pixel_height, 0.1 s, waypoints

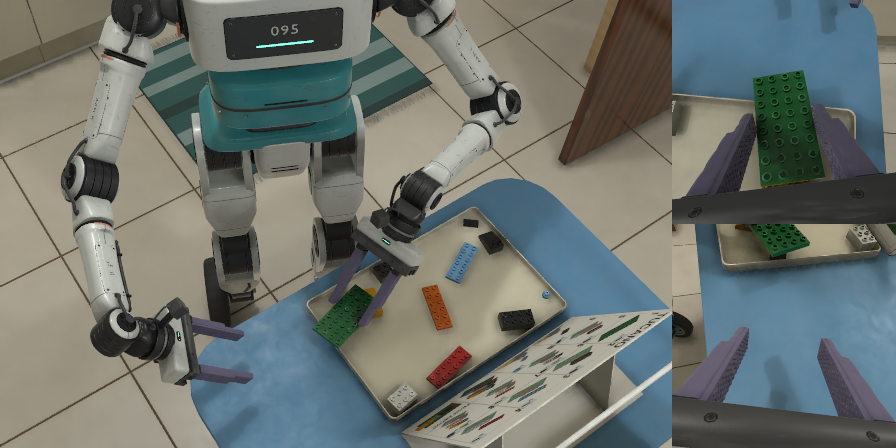R -137 1399 678, 71 68 18, 24 0 -97, 76. L 64 1393 776, -47 70 -54, -76 0 65, 62. Base. Camera 1462, 2 82 57, 100 -3 0

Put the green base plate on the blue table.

R238355063500500500500 L345310069500500500482 B500500500
